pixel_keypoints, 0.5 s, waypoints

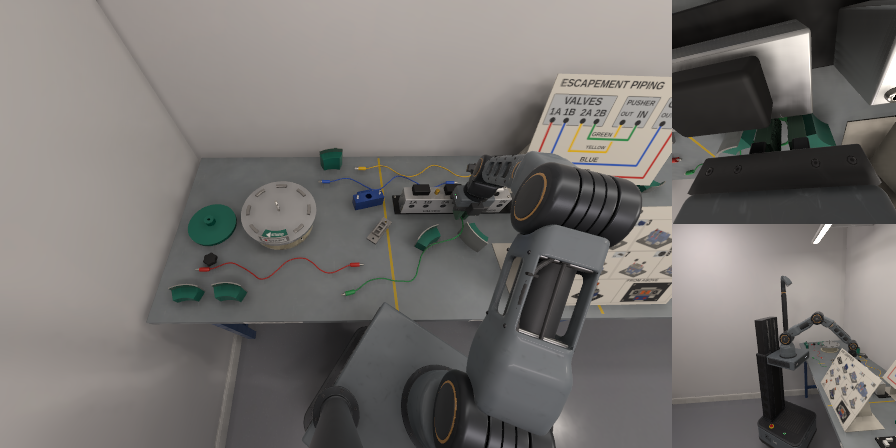R 385 -35 802, -1 51 86, 100 0 1, 12. Base. Head 35 60. Camera 734, 0 -50 -87

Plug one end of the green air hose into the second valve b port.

R639440512618476510624476510 B500500501
